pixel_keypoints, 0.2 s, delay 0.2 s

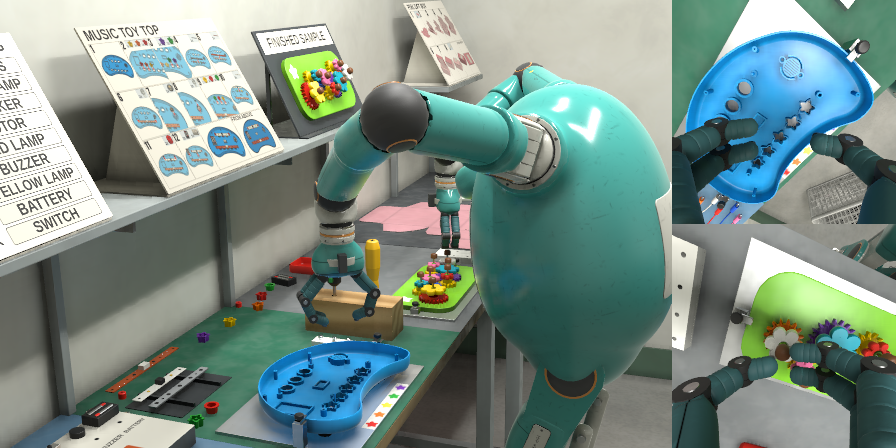R 267 55 2135, 3 97 25, 3 25 -97, 9, tips 0 -14 130, 12 13 131, -12 12 131. L 7 170 1549, 3 97 25, 98 -8 20, 44, tips 0 31 129, 12 -30 130, -12 -30 131. Base. Camera 677, -3 -97 -25

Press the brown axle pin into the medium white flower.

R610464501609535499611538503t500506500i500492500m500492500 L501546500520641500487647500t500499500i500501500m500501500
